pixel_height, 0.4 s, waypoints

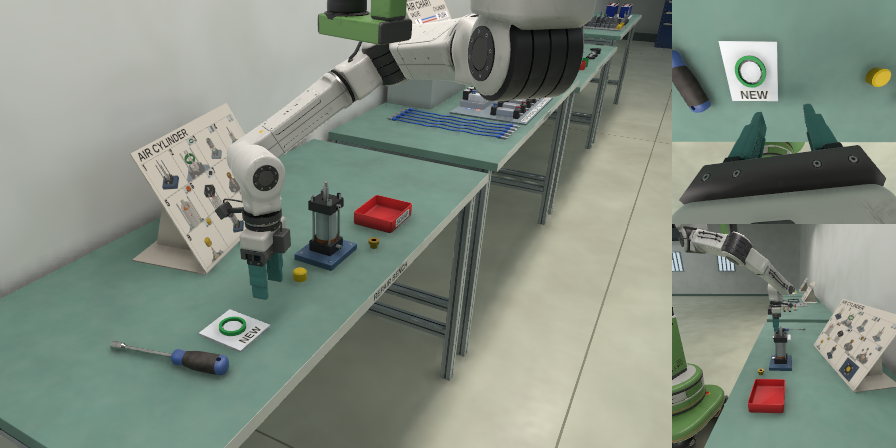R -124 594 929, 2 100 -1, 33 0 94, 54. Base. Camera 684, 0 45 89, 100 -1 0

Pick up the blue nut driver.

R203330080499492499500 B500500500
